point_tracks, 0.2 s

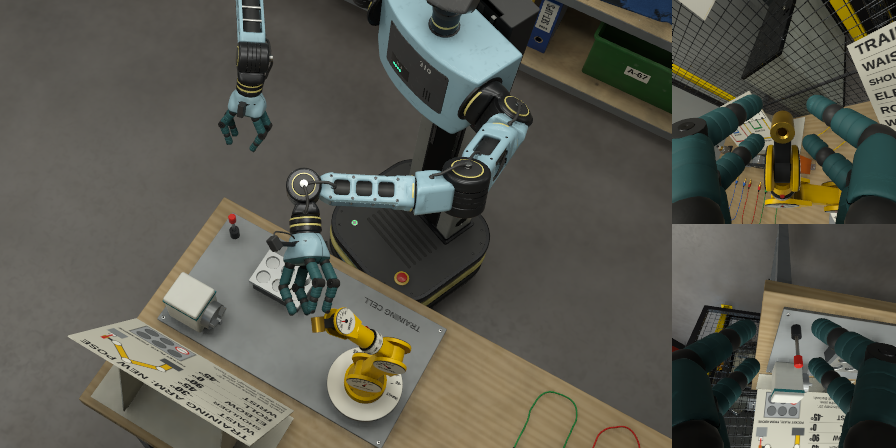R -218 -202 2098, -15 76 64, 95 28 -11, 42, tips 19 -29 131, 19 29 131, -19 29 131, -19 -29 131. L -49 151 1620, 5 99 -14, -70 14 70, 33, tips 19 25 131, 19 -24 131, -19 -25 131, -19 24 131. Camera 2837, 3 -44 -90
0: (247.6, 94.8, 2.022)
1: (230.8, 134.2, 2.102)
2: (255.4, 141.3, 2.095)
3: (0.019, -0.029, 0.131)
4: (0.019, 0.029, 0.131)
5: (-0.019, 0.029, 0.131)
6: (-0.019, -0.029, 0.131)
10: (305.2, 240.4, 1.638)
11: (298.3, 306.6, 1.639)
12: (318.2, 304.5, 1.602)
13: (0.019, 0.025, 0.131)
14: (0.019, -0.024, 0.131)
15: (-0.019, -0.025, 0.131)
16: (-0.019, 0.024, 0.131)

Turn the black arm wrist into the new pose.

0: (247.6, 94.8, 2.022)
1: (230.7, 134.2, 2.102)
2: (255.4, 141.4, 2.095)
3: (0.019, -0.029, 0.130)
10: (306.0, 249.8, 1.636)
11: (298.7, 316.1, 1.637)
12: (319.1, 314.1, 1.599)
13: (0.019, 0.026, 0.131)
14: (0.019, -0.026, 0.131)
15: (-0.019, -0.026, 0.131)
16: (-0.019, 0.025, 0.131)
